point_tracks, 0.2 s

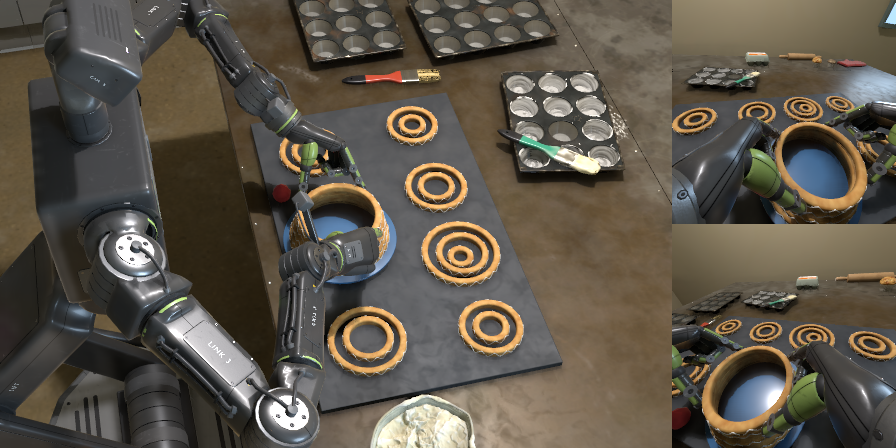R 20 27 1783, -15 -3 99, 97 -19 14, 68, tips 12 -9 124, 14 104 124, 6 43 74, -10 41 66, -21 39 60. L -7 -63 1858, 16 97 17, -97 19 -14, 68, tips 12 10 123, 14 -103 125, 6 -43 74, -10 -40 66, -21 -39 60. Base. Camera 2288, 0 -63 -77
0: (358.5, 241.8, 1.665)
1: (322.2, 243.3, 1.777)
2: (370.8, 233.9, 1.790)
3: (0.012, -0.009, 0.124)
4: (0.014, 0.104, 0.124)
5: (0.006, 0.043, 0.074)
6: (-0.010, 0.041, 0.066)
7: (-0.021, 0.039, 0.060)
10: (320.5, 123.8, 1.837)
11: (307.8, 193.0, 1.851)
12: (354.8, 184.1, 1.864)
13: (0.012, 0.010, 0.123)
14: (0.014, -0.103, 0.125)
15: (0.006, -0.043, 0.074)
16: (-0.010, -0.040, 0.066)
17: (-0.021, -0.039, 0.060)
base: (0.000, 0.000, 0.000)

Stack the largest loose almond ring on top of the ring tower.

0: (358.0, 240.3, 1.664)
1: (325.8, 241.0, 1.778)
2: (366.2, 233.1, 1.788)
3: (0.015, -0.004, 0.126)
4: (0.015, 0.100, 0.126)
5: (0.006, 0.043, 0.075)
10: (320.5, 123.7, 1.835)
11: (312.0, 192.1, 1.850)
12: (350.7, 184.8, 1.860)
13: (0.015, 0.000, 0.126)
14: (0.015, -0.098, 0.127)
15: (0.006, -0.043, 0.071)
16: (-0.010, -0.040, 0.063)
17: (-0.021, -0.039, 0.058)
